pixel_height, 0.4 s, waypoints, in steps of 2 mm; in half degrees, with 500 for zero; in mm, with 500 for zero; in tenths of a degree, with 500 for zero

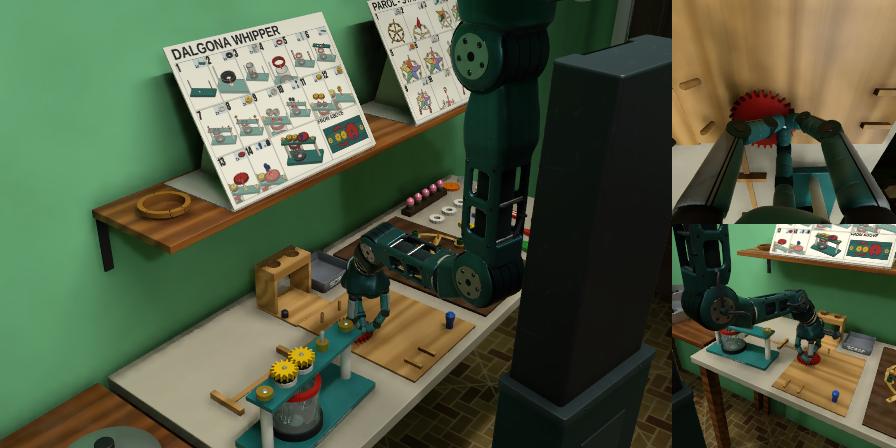R 60 865 1227, 0 100 0, 37 0 -93, 0, tips 0 -7 152, 8 4 152, -7 4 151. Base. Camera 1698, 0 45 89, 100 0 0

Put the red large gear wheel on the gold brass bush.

R363320424500500500507t500516491i480488486m519489486 B500500500
